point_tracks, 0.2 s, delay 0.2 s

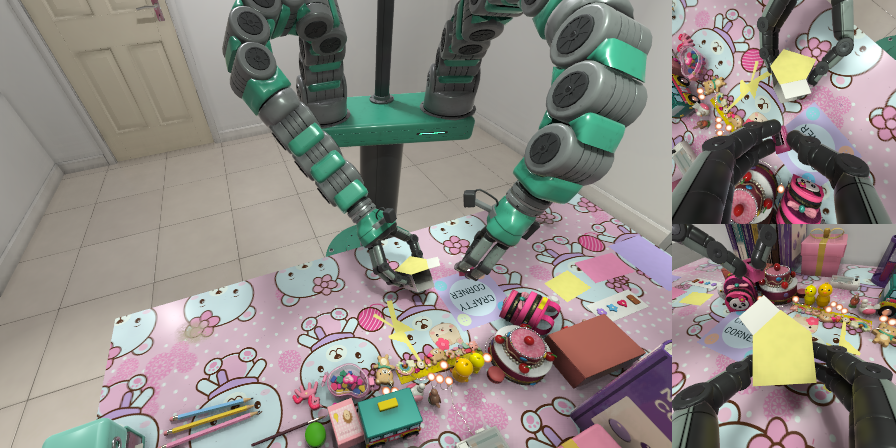R 156 97 676, 62 78 -9, -71 52 -48, 48, tips 0 -33 146, 12 32 147, -12 32 146. L 245 74 597, -33 71 62, 42 -48 77, 7, tips 0 11 145, 12 -11 146, -12 -15 147. Camera 604, -5 -73 -68
0: (373.0, 224.8, 0.686)
1: (418.5, 259.9, 0.692)
2: (399.2, 278.7, 0.659)
3: (0.000, -0.033, 0.146)
4: (0.012, 0.032, 0.147)
5: (-0.012, 0.032, 0.146)
10: (509.4, 216.4, 0.522)
11: (467.1, 258.8, 0.607)
12: (465.6, 267.2, 0.586)
13: (0.000, 0.011, 0.145)
14: (0.012, -0.011, 0.146)
15: (-0.012, -0.015, 0.147)

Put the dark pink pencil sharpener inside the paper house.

0: (365.9, 228.6, 0.688)
1: (414.5, 258.3, 0.690)
2: (402.7, 274.8, 0.660)
3: (0.000, -0.028, 0.145)
4: (0.012, 0.029, 0.146)
5: (-0.012, 0.028, 0.146)
10: (495.3, 216.3, 0.529)
11: (455.1, 258.6, 0.613)
12: (453.3, 264.6, 0.597)
13: (0.000, 0.006, 0.143)
14: (0.012, -0.010, 0.146)
15: (-0.012, -0.006, 0.144)
